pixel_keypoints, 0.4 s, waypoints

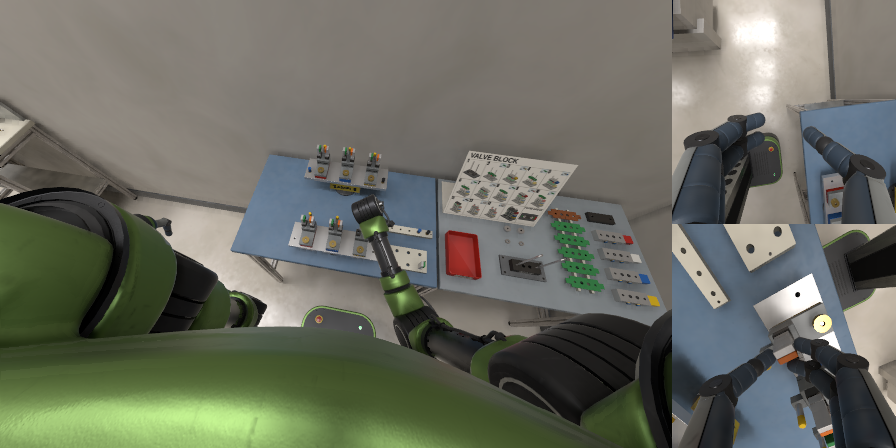R 126 15 883, -2 48 88, -54 74 -41, 14, tips 0 -17 146, 12 19 148, -12 10 145. L -521 53 669, -21 28 94, 37 -86 34, 41, tips 0 30 145, 12 -29 146, -12 -29 147. Base. Camera 962, 0 -44 -90

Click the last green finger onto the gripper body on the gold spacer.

R551476419547493435541510424t500490499i500507499m500514501 L301510501333510503318541498t500500500i500500500m500500500 B500500500
